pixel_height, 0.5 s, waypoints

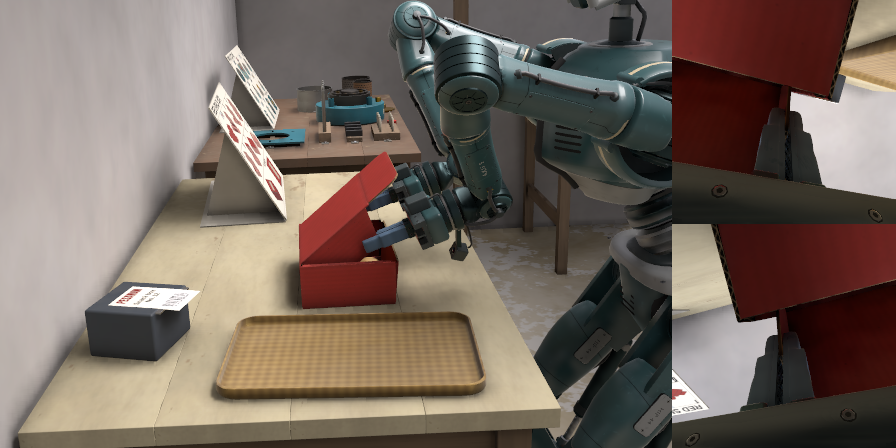R 27 433 1498, -94 34 -4, 3 -3 -100, 2. L 39 433 1288, -94 34 -7, 8 3 -100, 2. Base. Camera 538, -1 30 96, 100 4 0

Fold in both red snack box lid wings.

R359207104500499500524 L369244102500500499498 B500500500
